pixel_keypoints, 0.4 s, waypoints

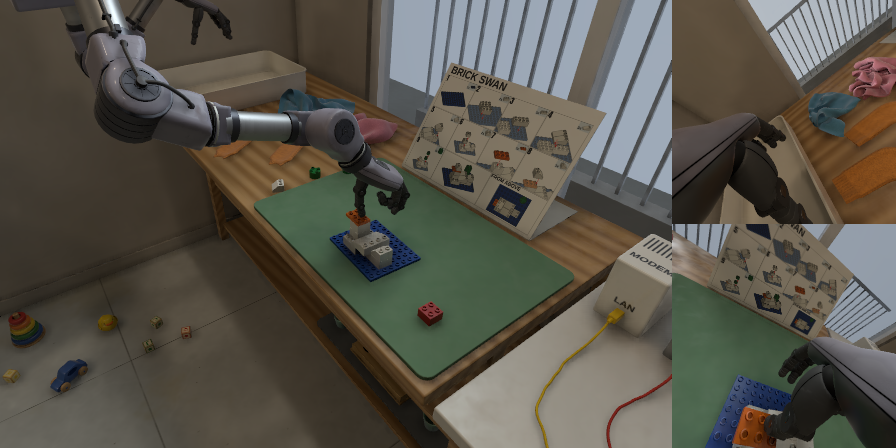R 87 -32 939, -2 81 59, 96 -16 24, 53, tips 15 14 125, 24 81 125, 5 82 125, -11 40 66, -27 38 60. L -396 -591 1418, 1 80 60, -82 35 -46, 96, tips 15 12 123, 26 -105 124, 5 -106 125, -16 -106 122, -40 -102 103. Base. Camera 631, -1 -80 -60

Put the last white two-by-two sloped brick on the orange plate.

R545386486523467486558459488t501498500i500500500m500500500r500500500l500500501 L368160500t500500500i500500500m500500500l500500500 B500500500
